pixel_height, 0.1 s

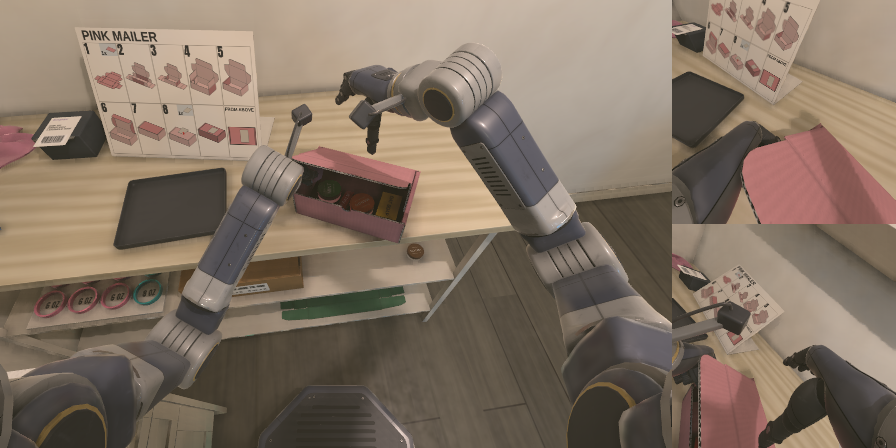R 36 352 469, -17 94 29, -46 -34 82, 96, tips 15 -12 123, 21 101 126, 4 106 125, -12 107 122, -28 103 103. L -56 492 457, 54 75 37, 75 -24 -61, 0, tips 28 -43 121, 22 -56 126, 6 -48 120, -10 -43 56, -22 -42 51. Base. Head 0 55. Camera 594, 0 82 57, 100 0 0

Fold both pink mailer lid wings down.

R353119241501507500500t500500500i500504498m501499500r500500500l500501499 L307174101500497500500t495478488i499511496m499505498r500500500l500500500 B500500500
